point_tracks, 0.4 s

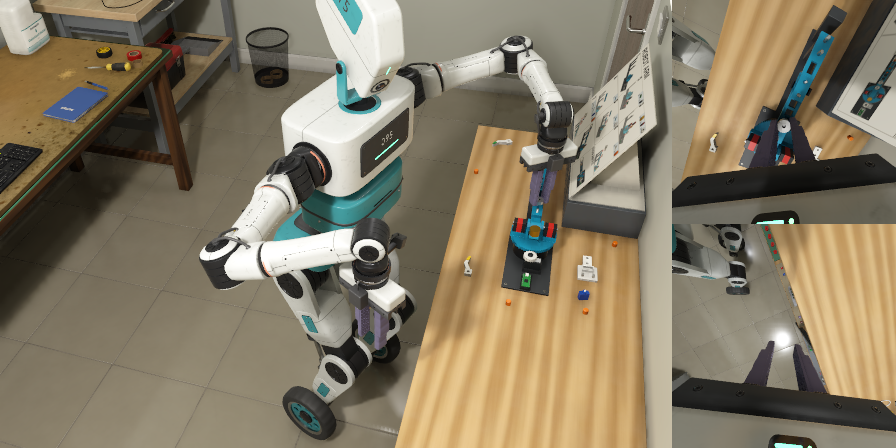R 72 220 1318, 4 74 67, 68 47 -57, 35. L 532 -67 1746, 4 74 67, 96 -21 18, 22. Base. Camera 2110, -4 -74 -67
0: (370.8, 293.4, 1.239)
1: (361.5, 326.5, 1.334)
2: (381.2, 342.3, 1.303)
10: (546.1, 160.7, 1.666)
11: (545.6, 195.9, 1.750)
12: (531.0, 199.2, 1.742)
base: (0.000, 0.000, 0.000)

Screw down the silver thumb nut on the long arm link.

0: (370.8, 293.6, 1.238)
1: (361.4, 326.7, 1.334)
2: (381.2, 342.5, 1.303)
10: (546.1, 160.7, 1.666)
11: (548.3, 195.5, 1.751)
12: (528.3, 199.7, 1.741)
